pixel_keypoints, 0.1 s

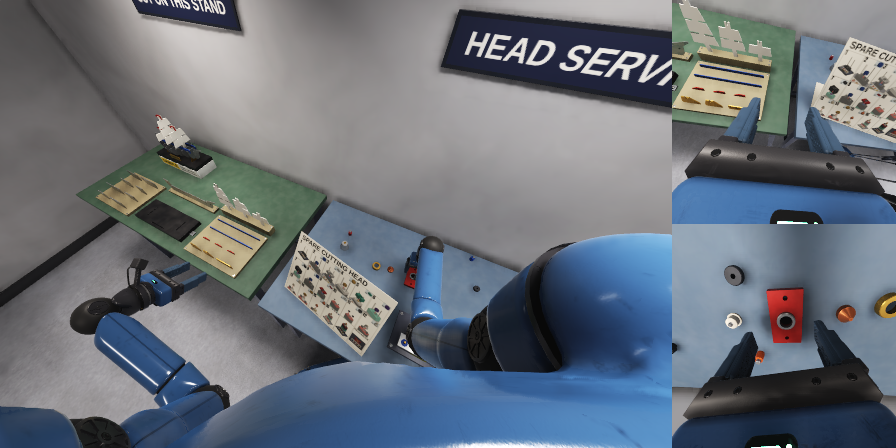R 347 203 957, 7 56 83, -95 -21 23, 80. L -440 149 691, 39 -24 89, 88 38 -29, 64. Base. Camera 1745, 0 -60 -80

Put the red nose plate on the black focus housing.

R586552520590577515567565517 L314600500 B500500500
